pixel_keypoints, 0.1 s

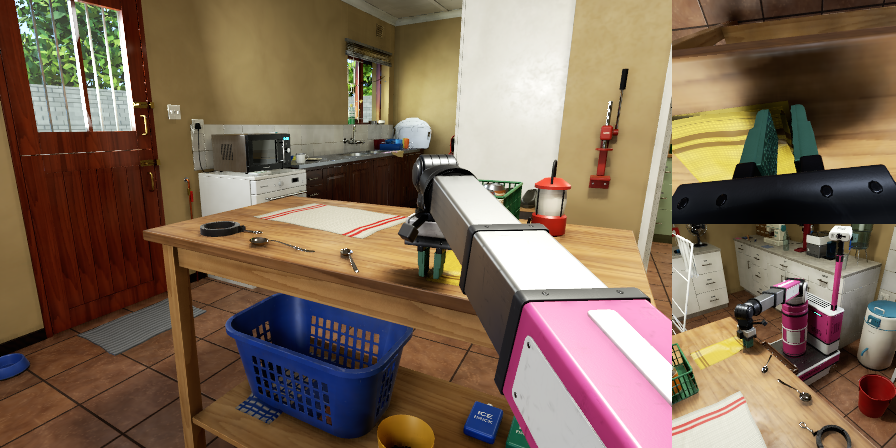R 184 87 787, 1 97 23, -89 -10 45, 17. Camera 1186, -1 -97 -23

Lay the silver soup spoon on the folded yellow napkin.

R596465497
